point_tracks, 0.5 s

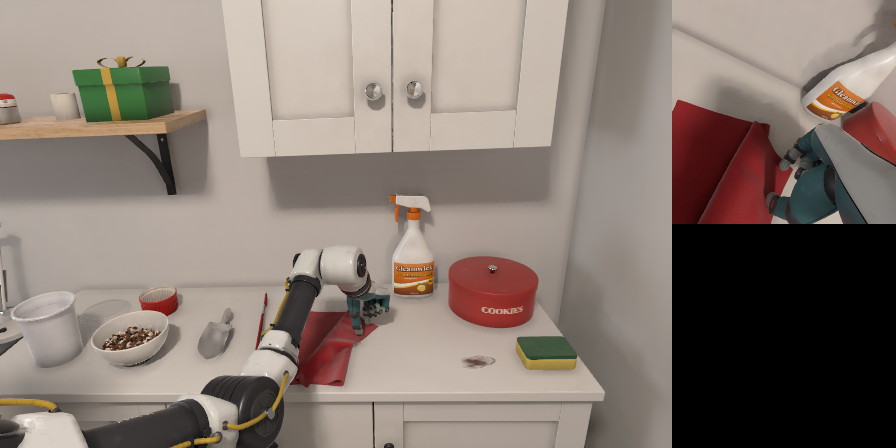R 62 224 978, 5 94 35, 47 -33 82, 17, tips 15 24 124, 15 69 126, 7 43 74, -10 40 66, -22 40 59. Camera 1369, -5 -94 -34
0: (361.0, 275.0, 0.937)
1: (359.1, 327.4, 0.963)
2: (366.0, 318.9, 0.993)
3: (0.015, 0.024, 0.124)
4: (0.015, 0.069, 0.126)
5: (0.007, 0.043, 0.074)
6: (-0.010, 0.040, 0.066)
7: (-0.022, 0.040, 0.059)

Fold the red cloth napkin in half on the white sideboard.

0: (361.3, 278.0, 0.939)
1: (359.5, 330.2, 0.966)
2: (366.3, 321.7, 0.996)
4: (0.015, 0.069, 0.125)
6: (-0.010, 0.040, 0.065)
7: (-0.021, 0.040, 0.059)
